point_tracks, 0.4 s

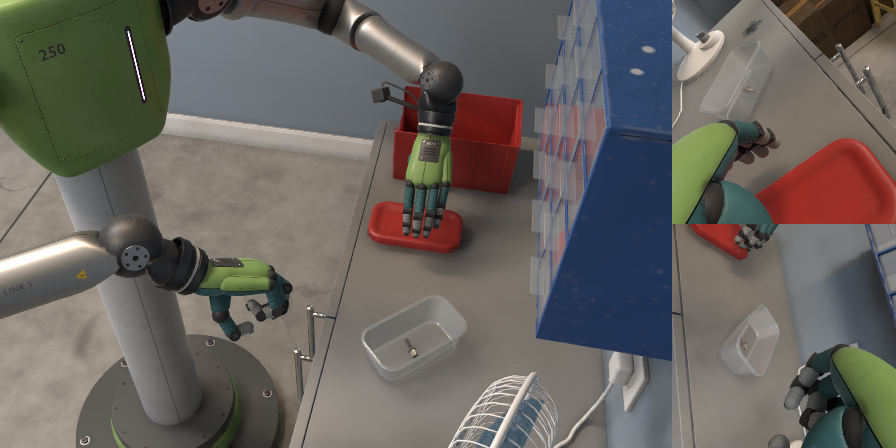R -95 138 942, 31 85 44, 84 -46 30, 12, tips 17 28 107, 18 66 108, 6 44 74, -10 40 66, -21 39 59. L 143 -33 1274, 0 70 72, 21 -70 68, 96, tips 15 18 120, 21 -111 121, 4 -113 122, -13 -113 118, -28 -107 100. Camera 1781, 0 -70 -72
0: (229.8, 251.9, 0.889)
1: (252.9, 332.8, 0.937)
2: (273.6, 320.7, 0.947)
3: (0.017, 0.028, 0.107)
4: (0.018, 0.066, 0.108)
5: (0.006, 0.044, 0.074)
6: (-0.010, 0.040, 0.066)
7: (-0.021, 0.039, 0.059)
10: (420.2, 153.5, 1.188)
11: (418.7, 183.3, 1.314)
12: (409.9, 227.5, 1.235)
13: (0.015, 0.018, 0.120)
14: (0.021, -0.111, 0.121)
15: (0.004, -0.113, 0.122)
16: (-0.013, -0.113, 0.118)
17: (-0.028, -0.107, 0.100)

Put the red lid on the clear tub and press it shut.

0: (230.0, 251.8, 0.890)
1: (253.0, 332.7, 0.937)
2: (273.8, 320.6, 0.947)
7: (-0.021, 0.040, 0.059)
10: (419.7, 158.8, 1.195)
11: (418.2, 188.0, 1.321)
12: (409.5, 232.2, 1.242)
13: (0.015, 0.019, 0.120)
14: (0.021, -0.112, 0.121)
17: (-0.028, -0.110, 0.098)
